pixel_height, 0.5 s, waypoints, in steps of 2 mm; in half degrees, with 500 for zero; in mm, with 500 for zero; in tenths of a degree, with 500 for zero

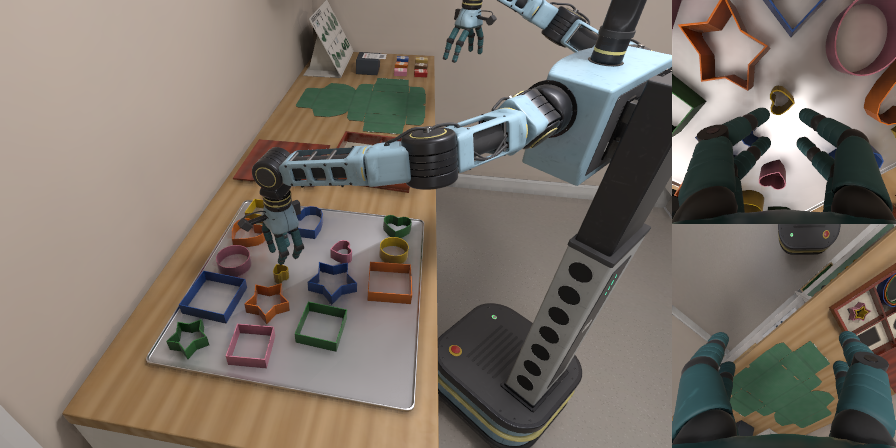R 414 428 1421, 0 100 0, -78 0 -63, 112, tips 19 -66 131, 19 66 131, -19 66 131, -19 -66 131. L -124 657 720, 1 100 1, -53 0 85, 30, tips 18 23 131, 19 -23 131, -19 -23 131, -19 23 131. Base. Camera 1589, 0 63 78, 100 0 0

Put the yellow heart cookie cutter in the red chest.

R462052580500500500500 L279262454499498501499t500499500i500499500m500500500r500500500 B500500500
